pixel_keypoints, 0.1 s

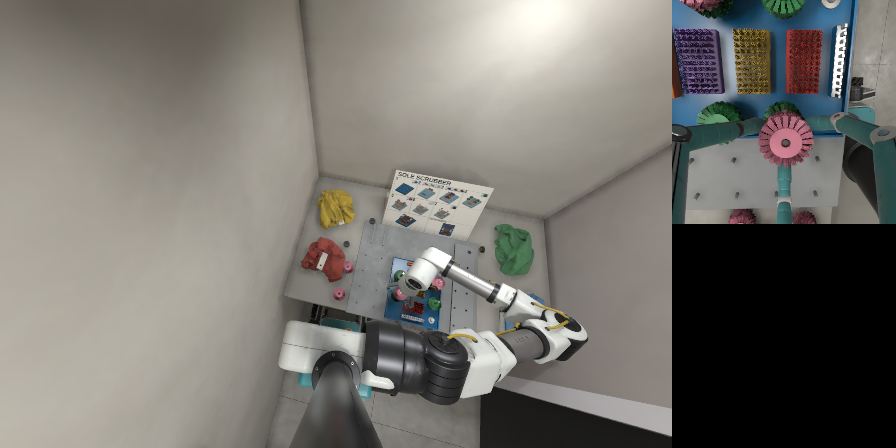R 267 286 1108, 0 43 90, -69 66 -31, 47, tips 0 -28 198, 27 16 199, -26 15 199. Base. Camera 2031, -1 -40 -92

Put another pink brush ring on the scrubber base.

R569593514566596511558609515t500523494i464479485m534483488 B500500500
